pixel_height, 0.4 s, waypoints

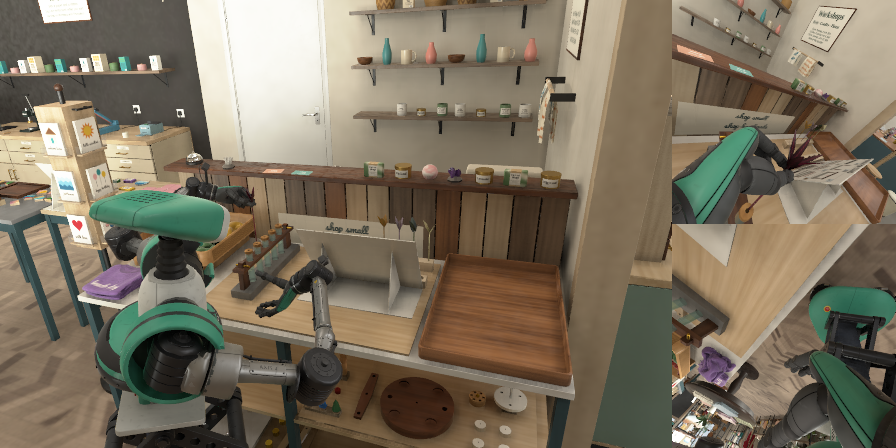R -261 719 1185, -94 -4 34, -4 100 2, 96, tips 15 -12 123, 21 106 124, 4 106 125, -13 107 122, -28 104 102. L -342 593 1589, 76 40 -51, -54 -3 -84, 0, tips 15 -42 125, 17 -54 126, 6 -44 70, -10 -40 62, -21 -39 56. Base. Camera 924, -2 40 92, 100 5 0

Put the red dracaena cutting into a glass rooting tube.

R260290205t500500500i500500500m500500500r500500500 L251205322500500500501t501495498i501504499m500500500r500500500l500500500
